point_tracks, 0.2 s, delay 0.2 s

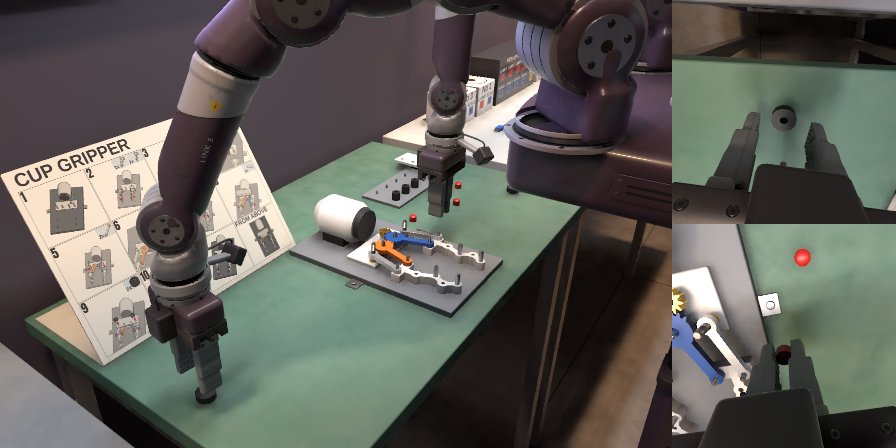R 198 -31 1126, 2 88 47, 61 -38 69, 14. L -177 189 755, 3 88 47, -70 -32 64, 44. Base. Camera 571, -2 -88 -47
0: (442.4, 147.7, 1.070)
1: (433.8, 209.9, 1.115)
2: (442.4, 203.5, 1.138)
10: (183.1, 292.5, 0.698)
11: (183.9, 358.3, 0.775)
12: (211.4, 381.9, 0.734)
base: (0.000, 0.000, 0.000)

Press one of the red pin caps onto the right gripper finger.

0: (443.0, 152.3, 1.019)
1: (436.0, 216.0, 1.068)
2: (441.3, 211.9, 1.082)
10: (182.7, 292.4, 0.698)
11: (183.4, 358.1, 0.775)
12: (211.1, 382.0, 0.734)
